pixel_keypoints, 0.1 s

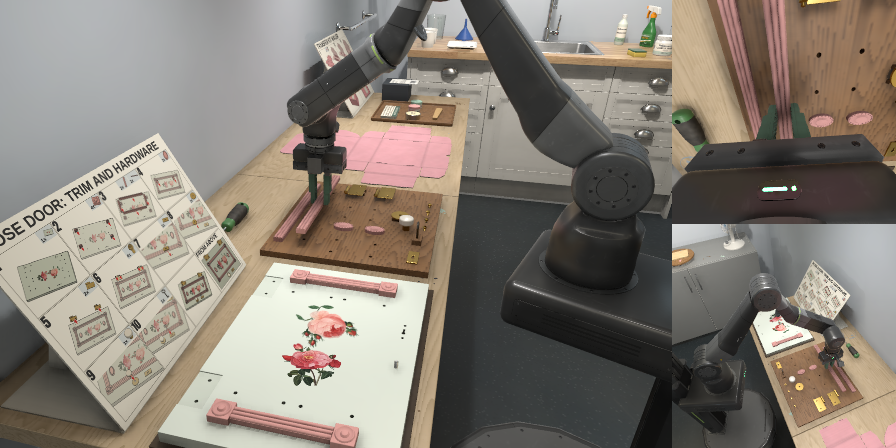R -36 -59 1195, 0 89 46, 97 11 -21, 19. Base. Camera 545, 0 -89 -46

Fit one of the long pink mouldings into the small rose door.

R486385459482462459491463463 B500500500
